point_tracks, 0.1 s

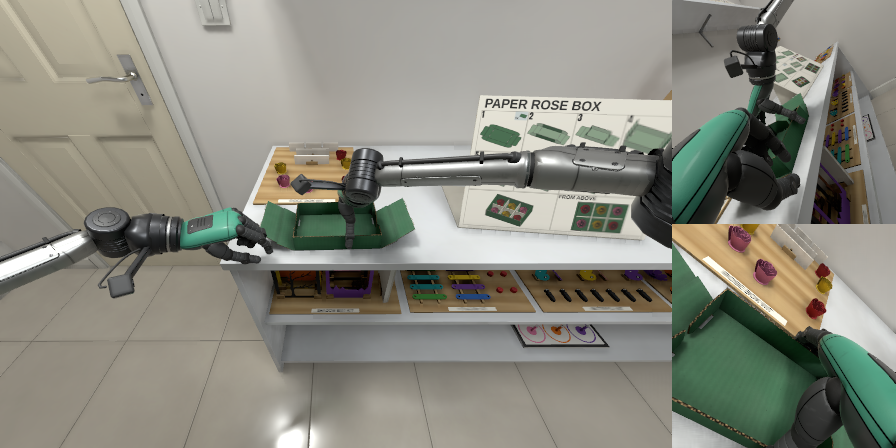R 25 0 577, 0 74 67, -4 -67 74, 96, tips 14 -25 116, 21 121 114, 4 119 118, -13 121 112, -28 113 96. L -146 58 470, 53 49 69, -79 59 18, 6, tips 15 -31 124, 15 -62 126, 6 -43 75, -10 -40 66, -21 -39 60. Base. Head 0 27. Camera 1192, 0 -74 -67
0: (347.0, 179.8, 0.496)
1: (347.1, 240.5, 0.535)
2: (343.7, 207.7, 0.620)
3: (0.014, -0.025, 0.116)
4: (0.021, 0.121, 0.114)
5: (0.004, 0.119, 0.118)
6: (-0.013, 0.121, 0.112)
7: (-0.028, 0.113, 0.096)
10: (204.3, 222.3, 0.387)
11: (254.9, 256.6, 0.472)
12: (264.8, 248.9, 0.468)
13: (0.015, -0.031, 0.124)
14: (0.015, -0.062, 0.126)
15: (0.006, -0.043, 0.075)
16: (-0.010, -0.040, 0.066)
17: (-0.021, -0.039, 0.060)
base: (0.000, 0.000, 0.000)
head: (0.005, 0.479)

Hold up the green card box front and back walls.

0: (345.9, 179.4, 0.500)
1: (345.2, 239.8, 0.537)
2: (343.7, 207.6, 0.624)
3: (0.015, -0.021, 0.118)
4: (0.021, 0.118, 0.116)
5: (0.004, 0.118, 0.118)
7: (-0.028, 0.111, 0.097)
10: (186.8, 207.9, 0.418)
11: (237.1, 245.6, 0.497)
12: (246.3, 239.3, 0.490)
13: (0.015, -0.031, 0.125)
14: (0.015, -0.062, 0.125)
head: (0.004, 0.477)
